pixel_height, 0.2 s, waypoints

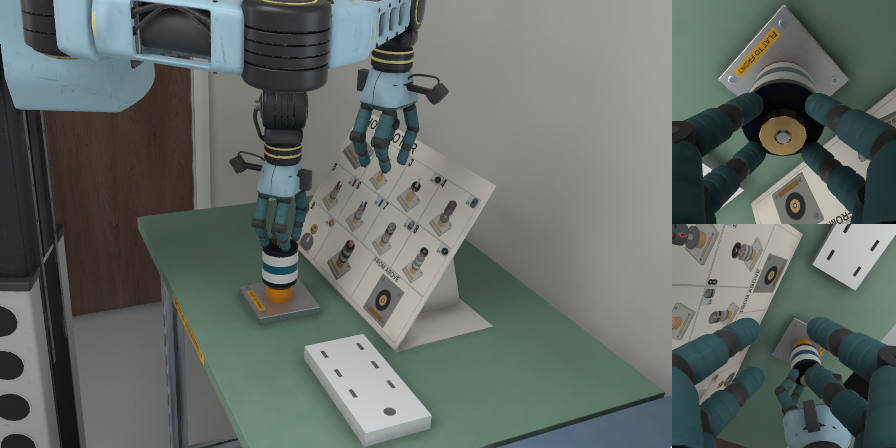R 92 377 1056, 0 100 0, -60 0 -80, 28, tips 19 -22 131, 19 22 131, -19 22 131, -19 -21 131. L -63 546 1117, 0 100 0, 36 0 93, 25, tips 19 21 131, 19 -21 132, -19 -20 131, -19 20 131. Base. Camera 677, 2 42 91, 100 -5 0

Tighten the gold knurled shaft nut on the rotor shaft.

R383156300500500500501t500499500i500500500m500500500r500500500 L280234131500500500487t500493500i500508500m500507500r500492500 B500499500
